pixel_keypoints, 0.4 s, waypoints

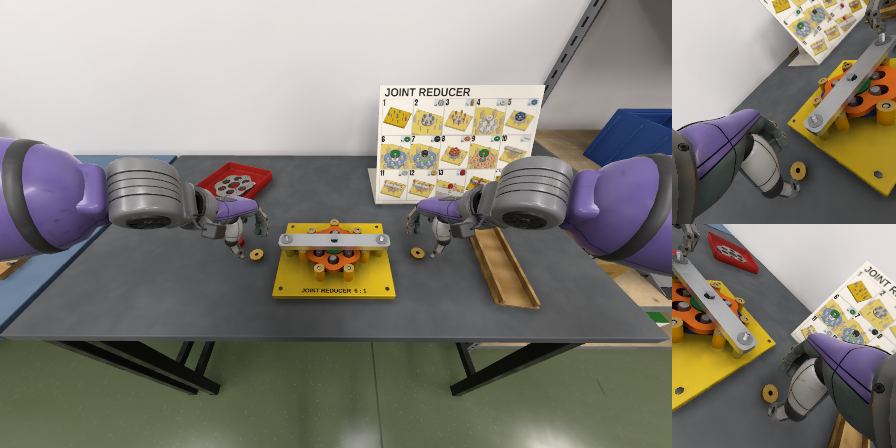R 185 35 475, 0 70 71, -34 -67 66, 50, tips 15 14 124, 24 79 125, 6 79 125, -10 40 66. L -178 37 473, 0 71 71, -34 66 -66, 50, tips 15 -14 124, 23 -79 125, 6 -79 125, -10 -40 66. Base. Head 0 45. Camera 417, 0 -71 -71

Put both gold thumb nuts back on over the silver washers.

R596481574591559559571522562t500500500i500499500m500500500r500500501 L404483572410562558430525561t500500500i500500500m500501500r500500500 E501500
